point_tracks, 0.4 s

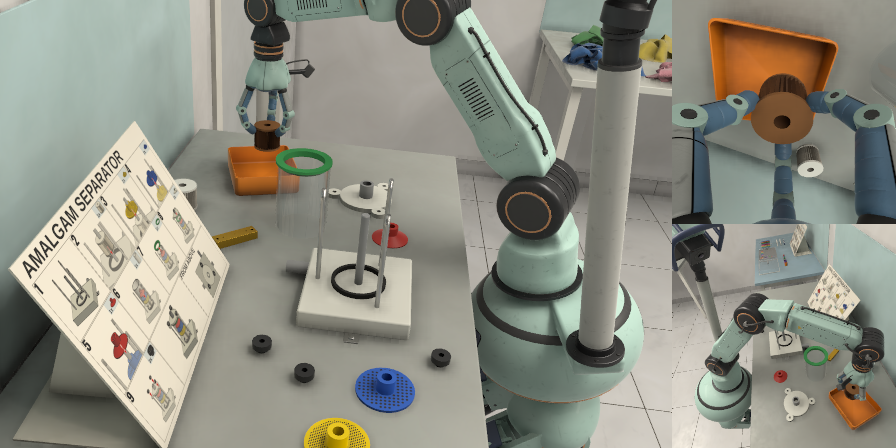R -146 -208 1422, -6 86 50, -11 49 -86, 49, tips 0 -34 146, 27 15 146, -29 15 146. Base. Camera 685, 7 -86 -51
0: (267.3, 70.2, 1.362)
1: (269.8, 119.5, 1.452)
2: (263.3, 131.4, 1.392)
3: (0.000, -0.034, 0.146)
4: (0.027, 0.015, 0.146)
5: (-0.029, 0.015, 0.146)
base: (0.000, 0.000, 0.000)

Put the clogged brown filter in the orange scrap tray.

0: (265.0, 78.4, 1.389)
1: (266.7, 127.2, 1.473)
2: (261.6, 136.8, 1.427)
3: (0.000, -0.006, 0.135)
4: (-0.002, -0.005, 0.128)
5: (0.001, -0.005, 0.129)
